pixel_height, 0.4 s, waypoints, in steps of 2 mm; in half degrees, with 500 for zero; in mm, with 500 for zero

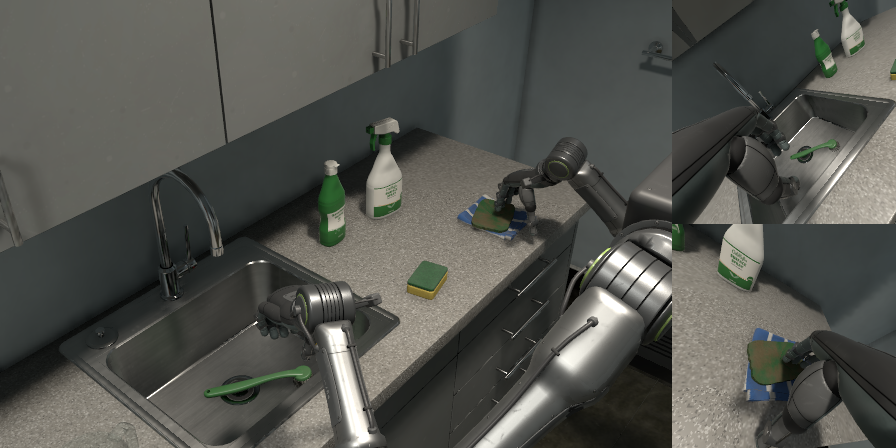R 431 1007 1531, 0 100 1, -45 -1 89, 114, tips 18 -13 147, 25 117 150, 5 125 149, -15 126 145, -33 123 122. L -85 898 974, -8 98 15, 47 17 -86, 44, tips 18 -25 148, 25 -86 149, 5 -86 149, -15 -87 145, -33 -90 130. Camera 1963, -1 55 83, 100 2 0

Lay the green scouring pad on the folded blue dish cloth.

R515213481500500500500t500500501i500507498m500499500r500500500l500500500 L297339532500500500501m500500500r500500500l500500500
